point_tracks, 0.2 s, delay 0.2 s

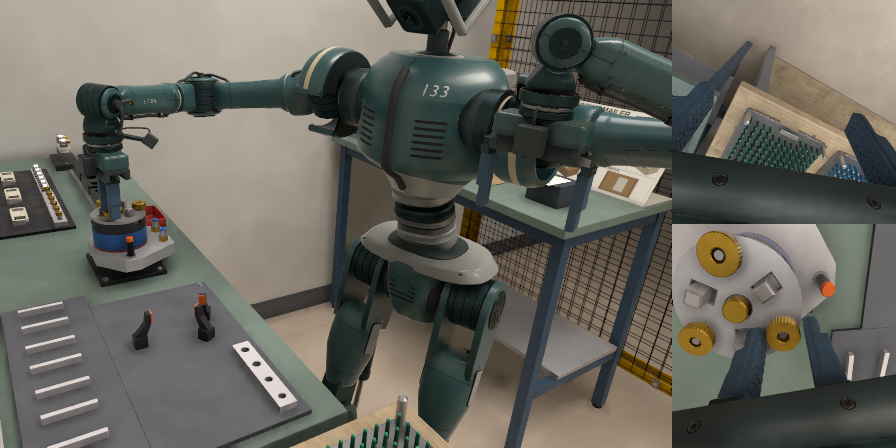R -438 -28 1055, -6 92 38, 66 32 -68, 32. L 249 -21 713, -6 92 38, 76 29 -58, 110. Base. Camera 536, 6 -92 -38
0: (103.6, 148.4, 1.010)
1: (104.7, 204.6, 1.073)
2: (114.8, 212.9, 1.037)
10: (543.8, 116.0, 0.667)
11: (575.0, 221.5, 0.675)
12: (479.2, 194.4, 0.750)
base: (0.000, 0.000, 0.000)

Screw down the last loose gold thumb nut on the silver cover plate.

0: (103.5, 148.4, 1.010)
1: (111.0, 206.8, 1.064)
2: (108.0, 210.5, 1.046)
10: (544.0, 116.1, 0.667)
11: (575.2, 221.6, 0.675)
12: (479.3, 194.5, 0.750)
